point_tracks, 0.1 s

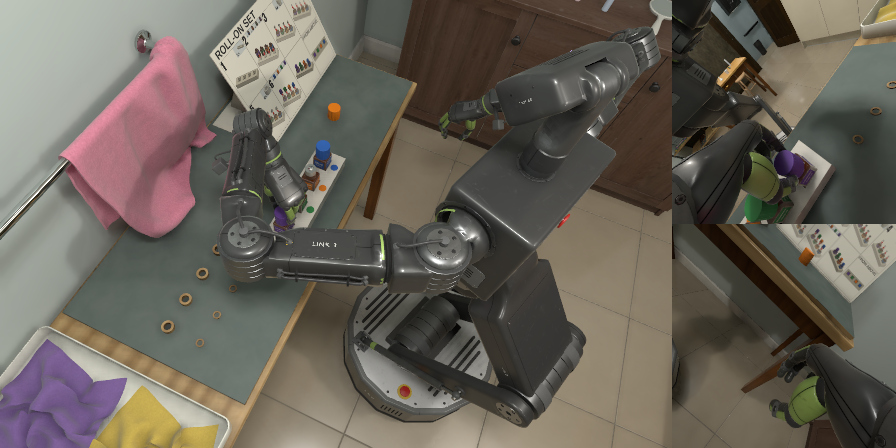R 365 -276 1470, -6 49 87, -97 -25 7, 33, tips 15 23 124, 23 71 125, 6 71 125, -10 41 66, -21 39 60. L -122 -24 1094, -6 49 87, -67 -66 33, 18, tips 15 -24 124, 16 -69 125, 7 -45 63, -10 -43 56, -22 -42 51. Base. Camera 1836, 6 -49 -87
0: (464.4, 106.8, 1.366)
1: (461.1, 136.1, 1.468)
2: (444.4, 132.1, 1.472)
3: (0.015, 0.023, 0.124)
4: (0.023, 0.071, 0.125)
5: (0.006, 0.071, 0.125)
6: (-0.010, 0.041, 0.066)
7: (-0.021, 0.039, 0.060)
10: (280.3, 183.3, 0.990)
11: (277.2, 207.3, 1.100)
12: (287.5, 217.9, 1.088)
13: (0.015, -0.024, 0.124)
14: (0.016, -0.069, 0.125)
15: (0.007, -0.045, 0.063)
16: (-0.010, -0.043, 0.056)
17: (-0.022, -0.042, 0.051)
base: (0.000, 0.000, 0.000)

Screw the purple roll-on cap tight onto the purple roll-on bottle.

0: (464.3, 106.8, 1.366)
1: (461.0, 136.1, 1.468)
2: (444.3, 132.1, 1.472)
4: (0.024, 0.070, 0.125)
5: (0.006, 0.071, 0.126)
6: (-0.010, 0.041, 0.065)
7: (-0.021, 0.039, 0.059)
10: (280.3, 183.6, 0.990)
11: (279.9, 209.3, 1.099)
12: (284.8, 216.5, 1.090)
13: (0.016, -0.037, 0.121)
14: (0.017, -0.056, 0.122)
16: (-0.010, -0.042, 0.056)
17: (-0.021, -0.042, 0.051)
